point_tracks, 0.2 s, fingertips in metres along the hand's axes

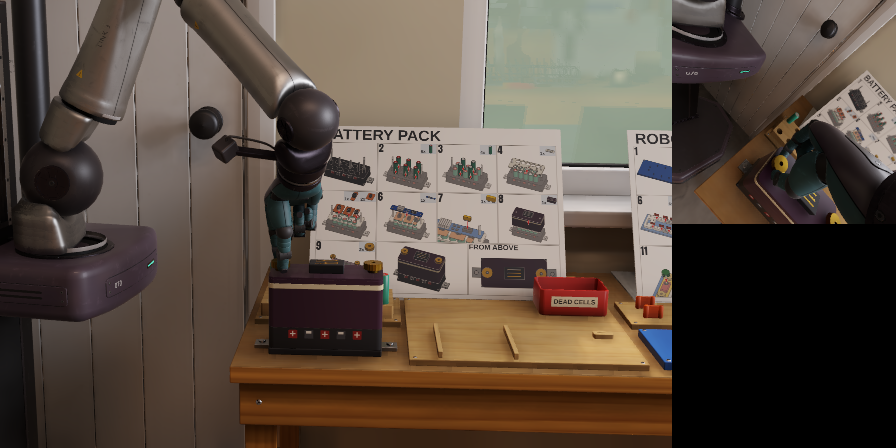R -76 49 1408, -1 98 22, -22 -22 95, 9, tips 16 30 124, 15 64 125, 6 45 63, -10 41 57, -22 41 51. Base. Camera 475, 1 -98 -22
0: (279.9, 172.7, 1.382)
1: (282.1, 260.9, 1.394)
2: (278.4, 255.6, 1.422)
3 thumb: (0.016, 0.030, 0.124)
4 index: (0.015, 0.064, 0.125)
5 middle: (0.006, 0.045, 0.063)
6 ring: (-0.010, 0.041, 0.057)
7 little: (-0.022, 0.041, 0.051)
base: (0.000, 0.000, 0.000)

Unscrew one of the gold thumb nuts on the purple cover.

0: (280.9, 172.6, 1.382)
1: (282.3, 259.9, 1.398)
2: (279.3, 256.4, 1.417)
3 thumb: (0.016, 0.046, 0.119)
4 index: (0.018, 0.046, 0.119)
6 ring: (-0.010, 0.042, 0.056)
7 little: (-0.022, 0.042, 0.051)
